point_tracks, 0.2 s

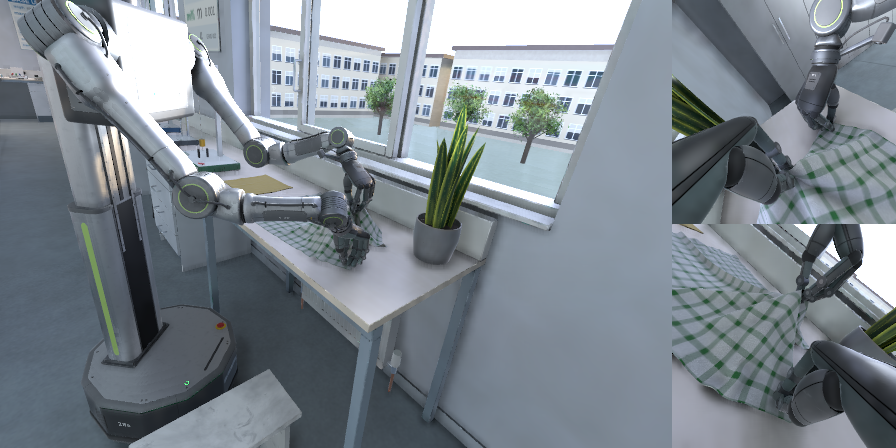R 28 114 1008, -5 89 45, 54 -35 76, 0, tips 16 53 146, 25 60 149, 4 58 148, -15 57 144, -33 60 130. L 61 -53 1115, -8 91 40, -64 -36 68, 0, tips 18 -48 148, 26 -61 150, 3 -56 149, -14 -57 145, -33 -60 130. Camera 1380, 9 -91 -41
0: (346.4, 225.2, 0.955)
1: (342.1, 260.6, 1.001)
2: (345.4, 257.8, 1.016)
3: (0.016, 0.053, 0.146)
4: (0.025, 0.060, 0.149)
5: (0.004, 0.058, 0.148)
6: (-0.015, 0.057, 0.144)
7: (-0.033, 0.060, 0.130)
10: (356.2, 174.1, 1.066)
11: (350.6, 206.8, 1.122)
12: (354.5, 208.6, 1.108)
13: (0.018, -0.048, 0.148)
14: (0.026, -0.061, 0.150)
15: (0.003, -0.056, 0.149)
16: (-0.014, -0.057, 0.145)
17: (-0.033, -0.060, 0.130)

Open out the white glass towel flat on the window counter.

0: (344.8, 226.6, 0.952)
1: (340.5, 262.0, 0.998)
2: (344.0, 259.3, 1.013)
3: (0.023, 0.087, 0.128)
4: (0.023, 0.037, 0.139)
5: (0.006, 0.049, 0.143)
10: (356.5, 175.7, 1.068)
11: (350.8, 208.2, 1.124)
12: (354.7, 210.1, 1.110)
13: (0.023, -0.088, 0.127)
14: (0.023, -0.038, 0.139)
15: (0.006, -0.046, 0.143)
